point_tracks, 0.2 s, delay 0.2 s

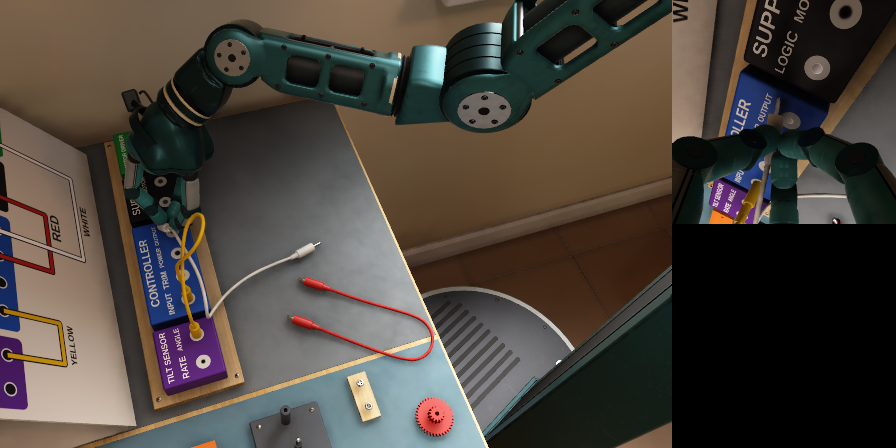R -214 -13 790, -18 74 65, 96 -1 28, 3, tips 0 -12 153, 4 2 152, -10 6 153. Base. Camera 757, 6 -52 -85
0: (170.3, 135.9, 0.712)
1: (160.8, 213.3, 0.787)
2: (179.0, 213.1, 0.793)
3: (0.000, -0.012, 0.153)
4: (0.004, 0.002, 0.152)
5: (-0.010, 0.006, 0.153)
base: (0.000, 0.000, 0.000)

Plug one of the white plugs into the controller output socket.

0: (154.2, 139.5, 0.667)
1: (151.8, 212.2, 0.756)
2: (180.1, 197.6, 0.774)
3: (0.000, -0.018, 0.153)
4: (0.016, 0.009, 0.153)
5: (-0.016, 0.009, 0.153)
